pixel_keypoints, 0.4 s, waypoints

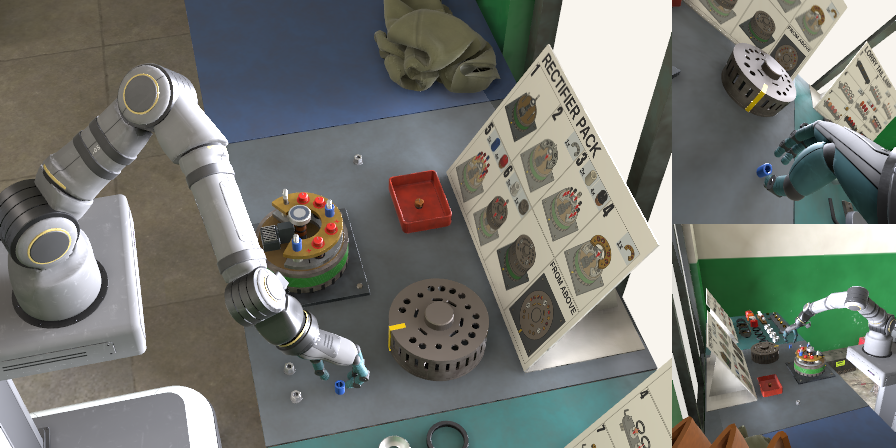R 3 221 1435, 1 65 76, 98 13 -13, 24, tips 13 21 104, 20 58 105, 5 58 105. Base. Camera 1279, -2 -65 -76

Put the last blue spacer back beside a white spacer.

R501668514488731514517739513t500500500i500500500m500499500
